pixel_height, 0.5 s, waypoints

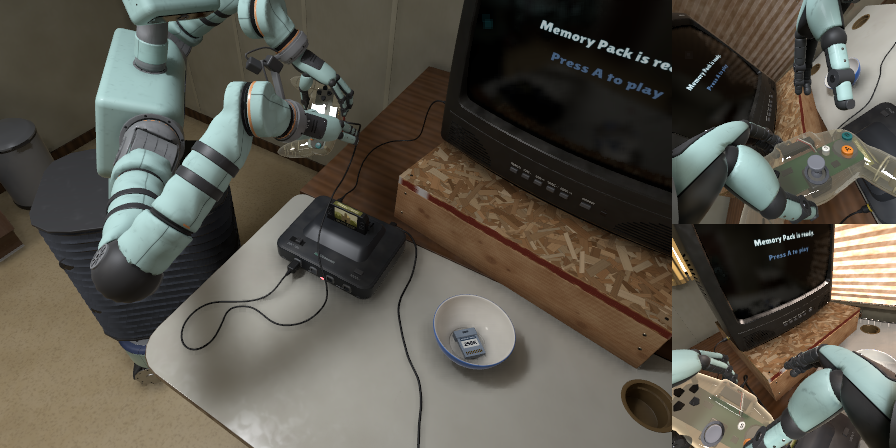R -14 474 683, 5 62 78, 96 19 -21, 81, tips 13 -10 103, 18 89 104, 3 89 105. L -21 491 775, 9 99 7, -96 7 28, 64, tips 13 -2 105, 18 -78 105, 3 -79 105. Camera 806, 0 73 68, 100 0 0

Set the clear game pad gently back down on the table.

R321124334495488496500t500500500i500500500m500499500 L321108313485485516485t502464494i499525499m500513499
